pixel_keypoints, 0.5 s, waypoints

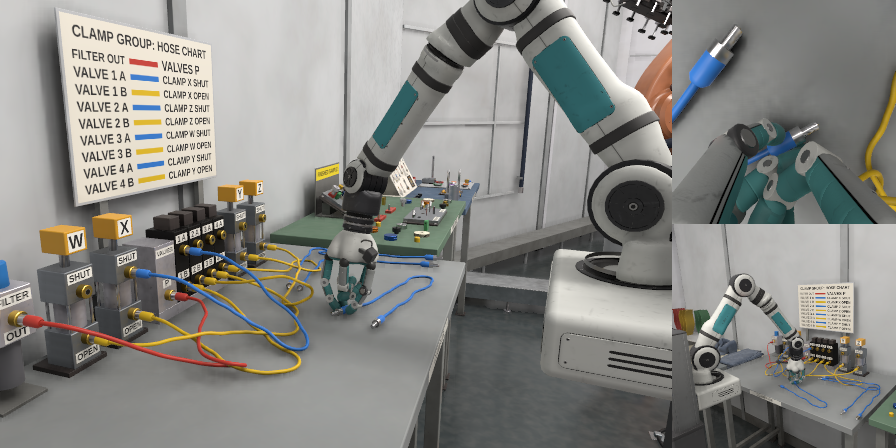R 18 161 1009, -16 98 8, -77 -17 62, 13, tips 0 -12 148, -20 6 93, 7 15 148, -9 11 145, 12 3 124. Base. Camera 393, 1 -98 -22

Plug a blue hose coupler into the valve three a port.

R517525498512616502505612494t500508496i500500500m502497499r506487492l500500500 B500500500
